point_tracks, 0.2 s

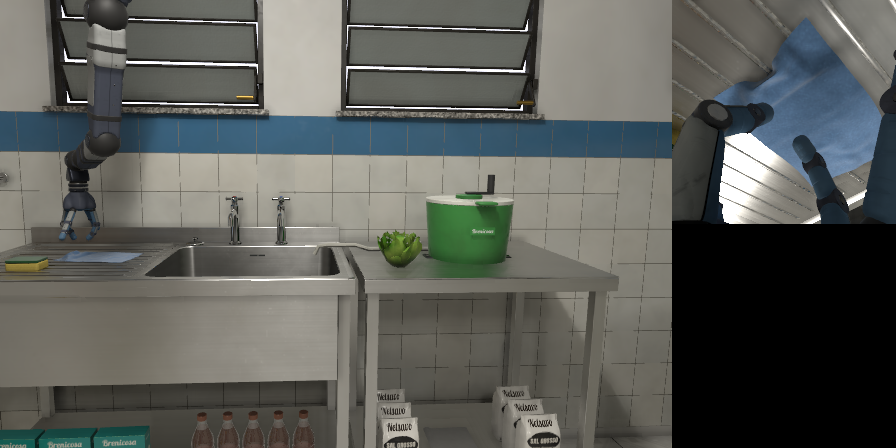R -857 40 1618, -2 99 14, 100 1 1, 31, tips 0 -24 146, 112 0 131, 0 24 146, -115 0 129. Base. Camera 1229, 1 -99 -13
0: (78.3, 199.4, 1.602)
1: (72.6, 234.9, 1.618)
2: (88.0, 235.1, 1.618)
3: (0.000, -0.024, 0.146)
4: (0.112, 0.000, 0.131)
5: (0.000, 0.024, 0.146)
6: (-0.115, 0.000, 0.129)
base: (0.000, 0.000, 0.000)

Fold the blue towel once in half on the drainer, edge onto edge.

0: (76.5, 200.0, 1.601)
1: (67.6, 235.8, 1.612)
2: (89.7, 235.4, 1.624)
3: (0.000, -0.034, 0.146)
4: (0.116, 0.000, 0.128)
5: (0.000, 0.034, 0.146)
6: (-0.114, 0.000, 0.130)
